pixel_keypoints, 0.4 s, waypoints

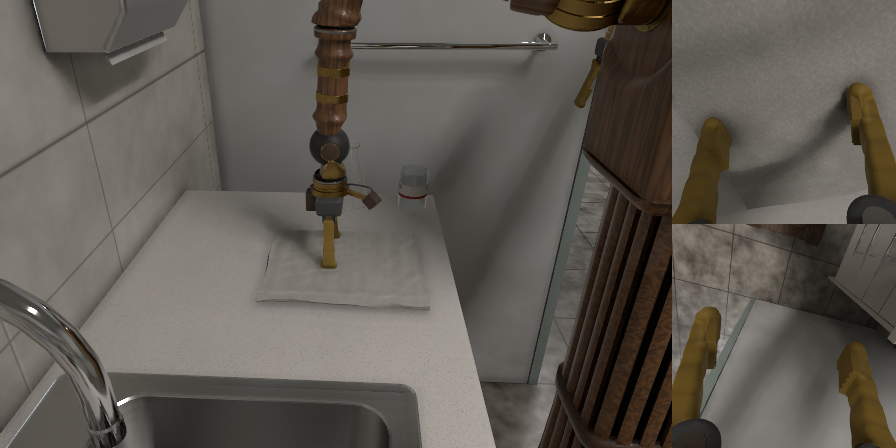R 558 -250 1050, 1 88 47, -100 -2 6, 100. L -10 45 1016, 1 88 47, -6 47 -88, 100. Camera 538, -1 -88 -47

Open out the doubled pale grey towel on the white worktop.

R784224501800316501740316501 L497418584496515586499478574
